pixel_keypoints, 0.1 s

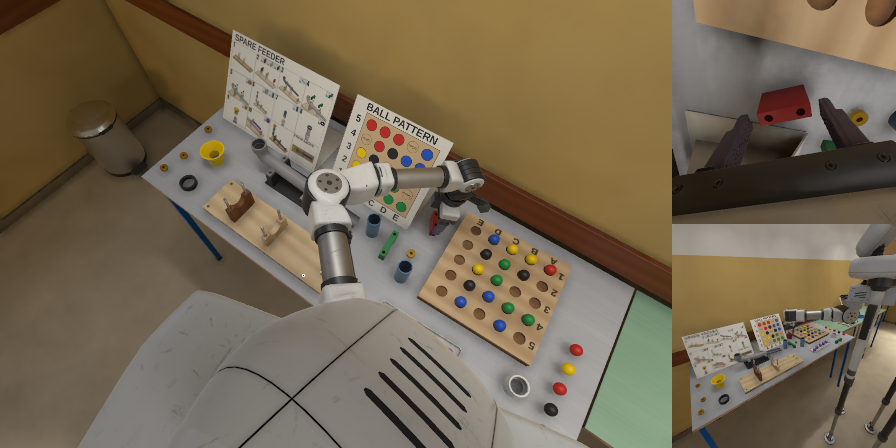R 297 -17 1073, -8 44 89, -15 88 -45, 78. Base. Camera 1770, -1 -46 -89

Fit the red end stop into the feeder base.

R612464516599473514598516515 B500500500
